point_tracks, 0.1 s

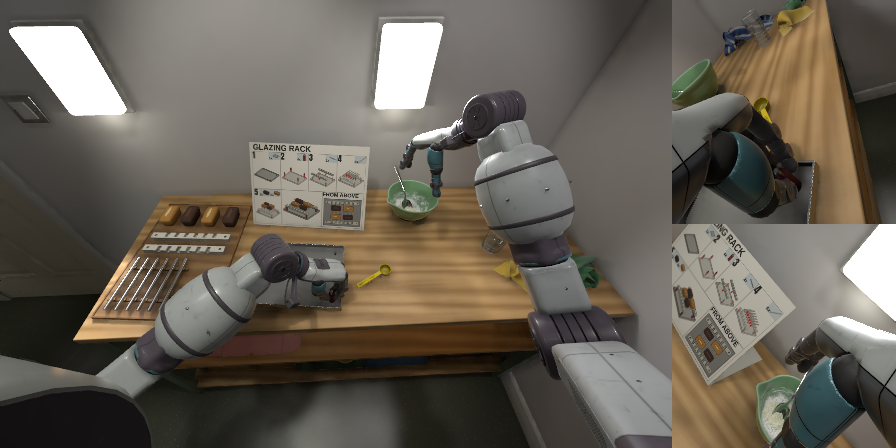R 240 -135 734, 0 68 73, -43 -66 62, 119, tips 21 -14 152, 30 130 154, 6 130 155. L -15 202 740, 3 69 72, -90 34 -29, 6, tips 21 -45 153, 34 -72 155, 9 -71 154. Base. Camera 726, 0 -68 -73
0: (430.5, 136.7, 0.646)
1: (435.3, 189.9, 0.691)
2: (404.6, 163.1, 0.777)
3: (0.021, -0.014, 0.152)
4: (0.030, 0.130, 0.154)
5: (0.006, 0.130, 0.155)
10: (327.7, 269.6, 0.653)
11: (325.4, 295.1, 0.736)
12: (333.7, 291.3, 0.744)
13: (0.021, -0.045, 0.153)
14: (0.034, -0.072, 0.155)
15: (0.009, -0.071, 0.154)
base: (0.000, 0.000, 0.000)

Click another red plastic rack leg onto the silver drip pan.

0: (430.4, 136.9, 0.647)
1: (435.2, 190.1, 0.691)
2: (404.5, 163.3, 0.777)
3: (0.021, -0.013, 0.152)
10: (327.7, 271.5, 0.659)
11: (326.5, 296.2, 0.742)
12: (332.7, 293.3, 0.748)
13: (0.023, -0.061, 0.147)
14: (0.032, -0.064, 0.152)
15: (0.008, -0.064, 0.152)
